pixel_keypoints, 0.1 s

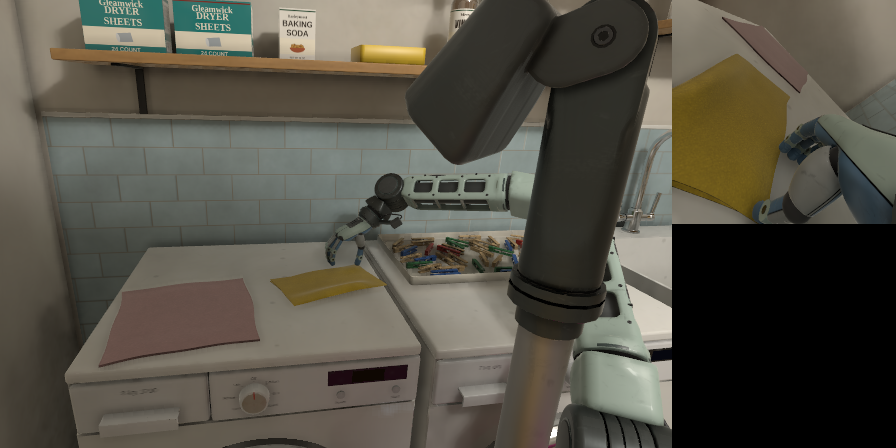R 24 96 1077, -16 95 27, -94 -6 -35, 55, tips 13 6 104, 18 73 105, 3 73 105, -11 74 102, -23 76 91. Camera 1294, 3 -95 -31

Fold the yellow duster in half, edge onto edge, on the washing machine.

R516485498522552500494550497t500500500i500500500m500500500r500500500l500500500
